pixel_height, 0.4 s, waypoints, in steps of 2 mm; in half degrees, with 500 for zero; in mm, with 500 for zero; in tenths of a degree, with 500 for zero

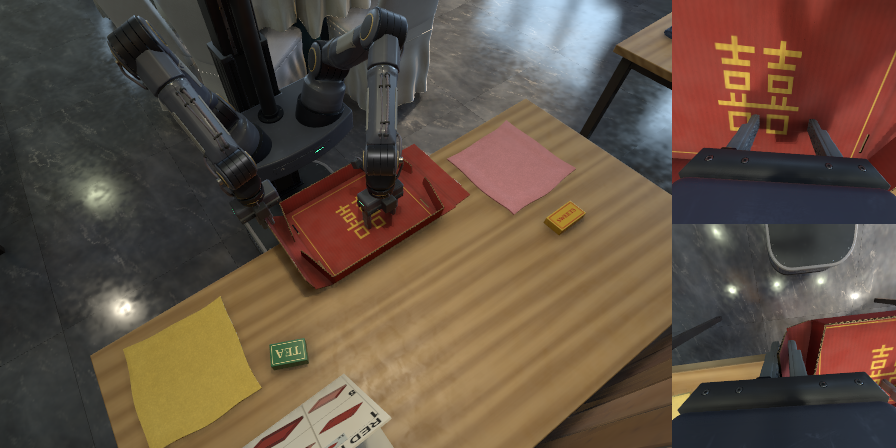R -252 876 594, 7 100 4, 84 -9 54, 11. L 45 912 618, 0 100 -1, 84 0 55, 70. Base. Camera 1706, -7 83 55, 100 8 0

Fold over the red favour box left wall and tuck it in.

R268219416486500520499 L379218392500500500501 B500500500
